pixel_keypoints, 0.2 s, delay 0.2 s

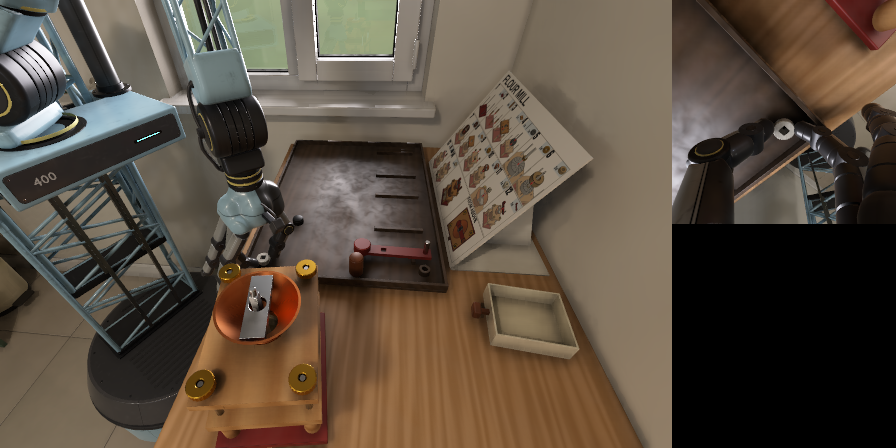R -151 63 663, 1 76 65, -80 40 -45, 24, tips 0 -24 176, 30 100 173, 0 23 178, -30 106 171. Camera 1364, -3 -75 -66

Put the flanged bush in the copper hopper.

R415470490432536487420544496t500505499i500500500m500493497r500505497
